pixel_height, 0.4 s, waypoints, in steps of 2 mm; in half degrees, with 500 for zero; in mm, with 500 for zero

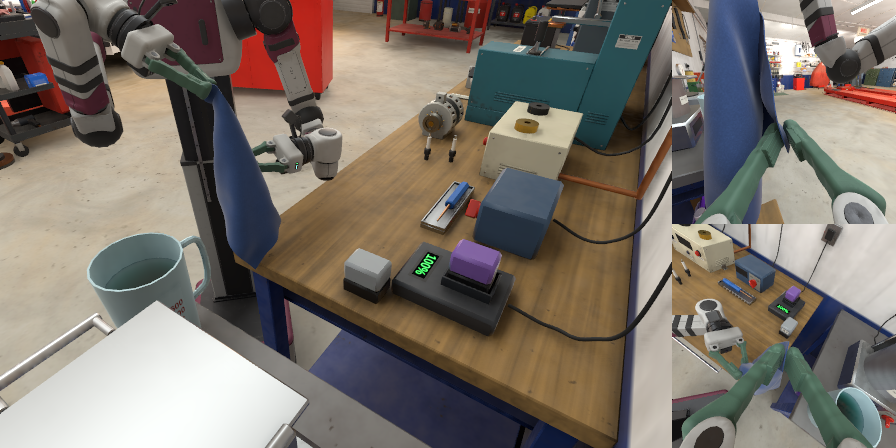R -220 206 667, 80 58 -16, -18 -2 -98, 2. L -193 382 731, -83 -4 -55, -53 -26 81, 2. Camera 1453, 0 59 81, 100 0 0

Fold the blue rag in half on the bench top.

R203086624500500500498 L241163535499499498499
